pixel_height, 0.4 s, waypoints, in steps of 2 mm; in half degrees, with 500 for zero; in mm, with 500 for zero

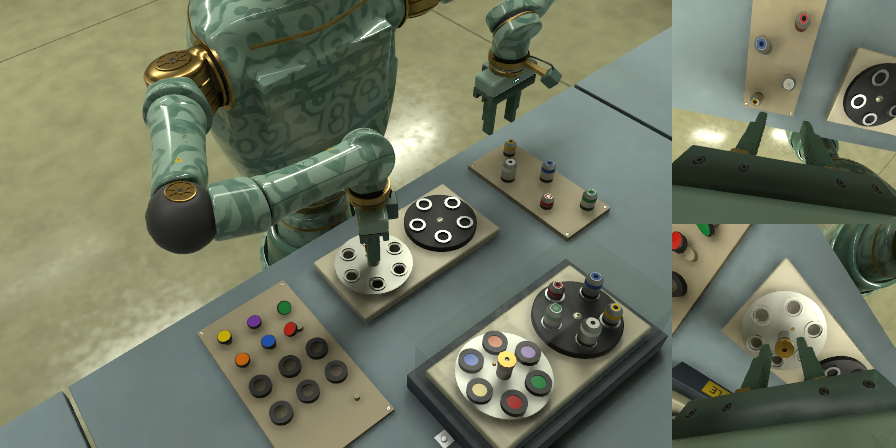R -6 832 697, 0 100 1, -9 -1 100, 36. L 248 779 944, 0 100 0, -81 0 -59, 47. Camera 1764, -6 74 67, 100 8 0

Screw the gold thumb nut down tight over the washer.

R371244466500500500492 L498120493
